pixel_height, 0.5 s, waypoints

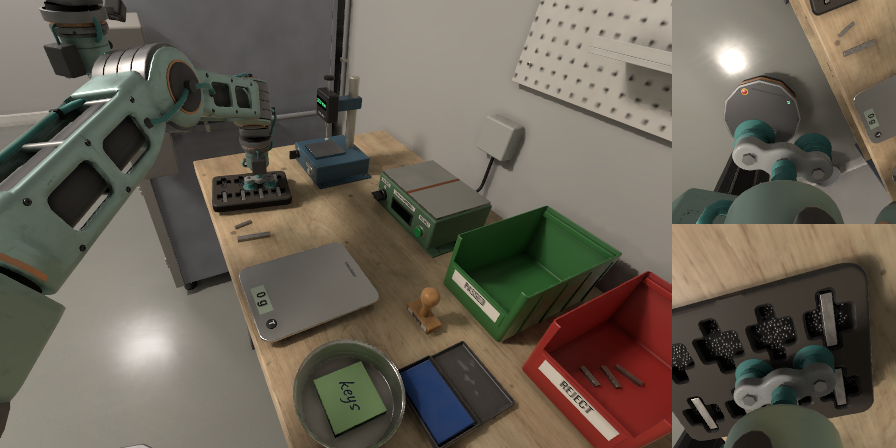R -162 473 718, 0 100 0, 96 0 27, 0. L -325 211 504, 0 100 0, 95 0 -32, 40. Camera 501, 3 63 78, 100 -5 0

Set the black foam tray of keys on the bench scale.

R259180043500500500500 L110111290
